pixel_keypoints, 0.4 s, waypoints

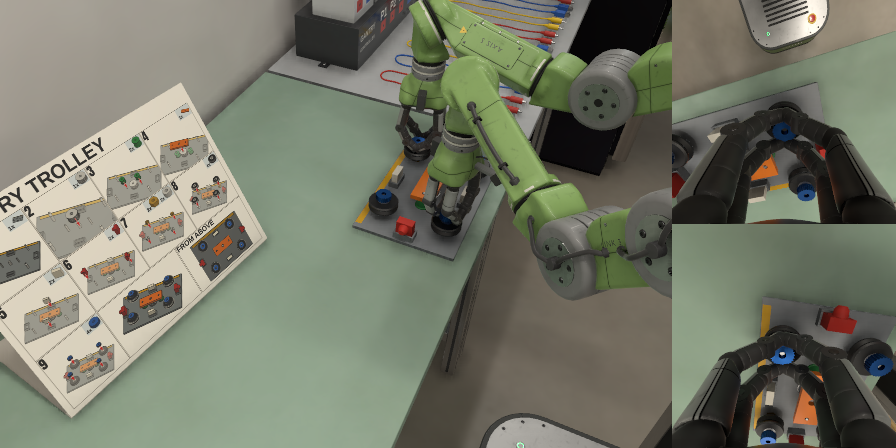R 164 -164 1228, -1 72 69, 96 20 -20, 0, tips 20 -4 145, 18 3 145, -18 1 145, -18 -5 145. L 194 -20 1077, 0 72 69, -69 50 -52, 0, tips 20 2 145, 18 -4 146, -18 -5 146, -18 6 146. Base. Camera 785, 0 -72 -69

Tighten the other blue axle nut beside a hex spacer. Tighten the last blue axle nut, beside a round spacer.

R588294498580370502584379494t499510495i500484491m500486491r500517491 L620399500605481506616482494t499490495i500518490m500519490r500480490 B500500500
